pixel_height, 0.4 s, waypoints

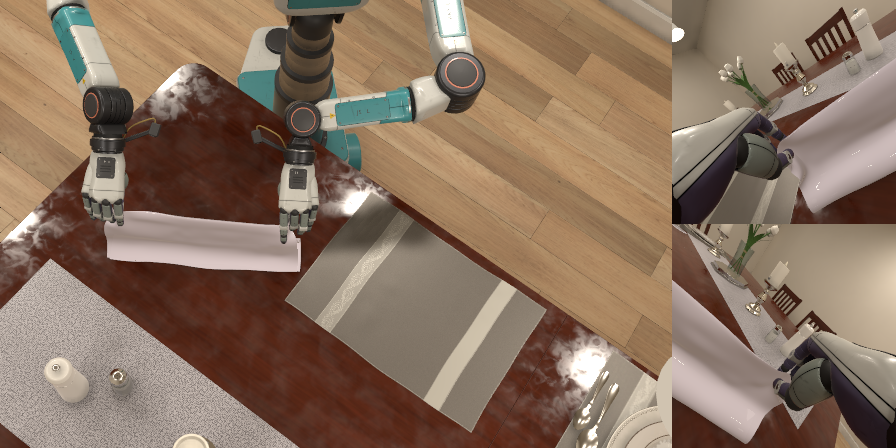R -262 1431 631, 0 95 -32, 1 -32 -95, 0, tips 17 44 120, 21 60 122, 4 51 124, -13 51 120, -28 60 108. L 73 1432 630, 0 95 -32, 0 32 95, 0, tips 19 -52 119, 21 -82 124, 4 -48 123, -12 -62 120, -27 -63 108. Camera 1557, 11 91 40, 99 -12 0

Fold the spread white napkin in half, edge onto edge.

R122206095488500500500t499506497i500499500m500496498l500500500 L287215094488500500500t497497499i500500500m501504498l500500500
